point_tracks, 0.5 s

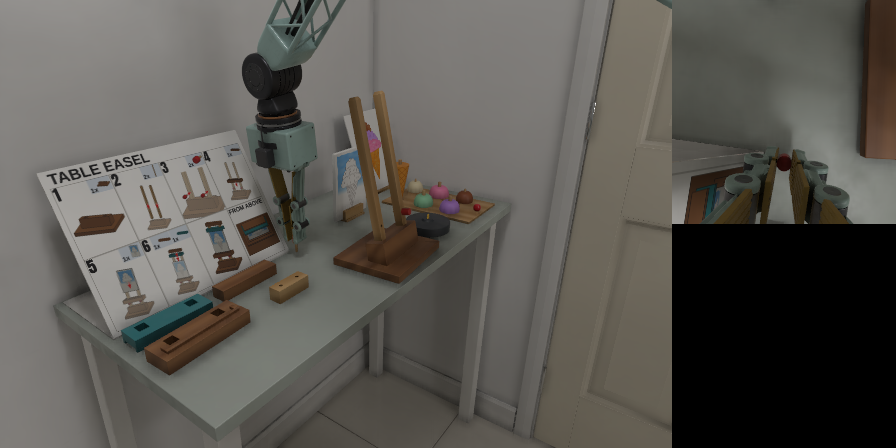R -92 15 1063, 8 88 46, 78 23 -59, 14. Camera 486, -2 -92 -39
0: (286.3, 179.3, 1.008)
1: (287.8, 227.8, 1.073)
2: (299.1, 231.5, 1.053)

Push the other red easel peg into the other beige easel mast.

0: (287.9, 156.8, 0.975)
1: (290.1, 209.2, 1.035)
2: (296.9, 211.3, 1.024)
